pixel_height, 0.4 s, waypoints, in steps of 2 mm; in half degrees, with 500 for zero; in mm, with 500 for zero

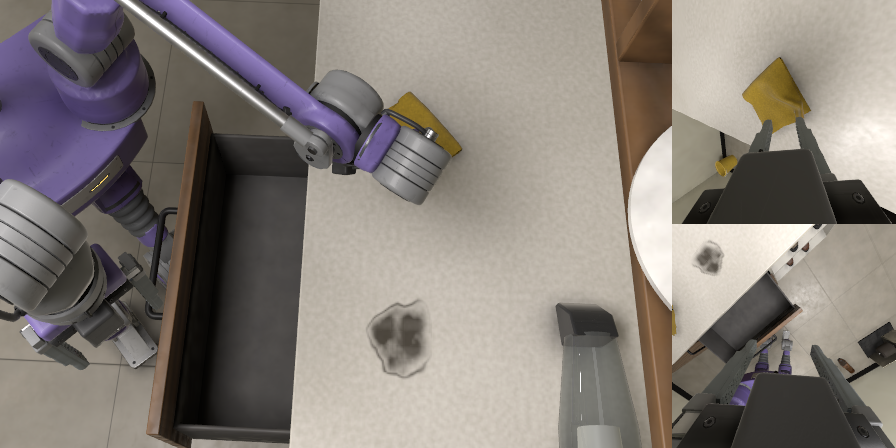R -216 702 172, 0 100 0, -74 0 -67, 80. L 102 933 482, 5 87 49, 13 48 -87, 34. Camera 1899, 0 93 38, 100 -1 0

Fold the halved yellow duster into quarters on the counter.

R115328598 L397126485470569521506
